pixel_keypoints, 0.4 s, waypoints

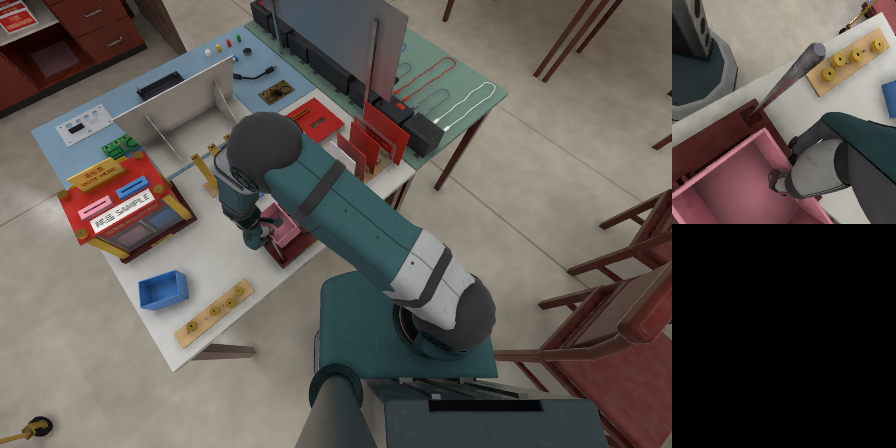R -204 28 908, 32 -14 94, -47 83 29, 0, tips 18 47 122, 21 40 67, 5 39 64. Base. Head 0 66. Camera 1717, 0 -41 -91

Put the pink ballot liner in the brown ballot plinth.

R412527525437512521434520521t500518492i499497499m500498499 B500500500
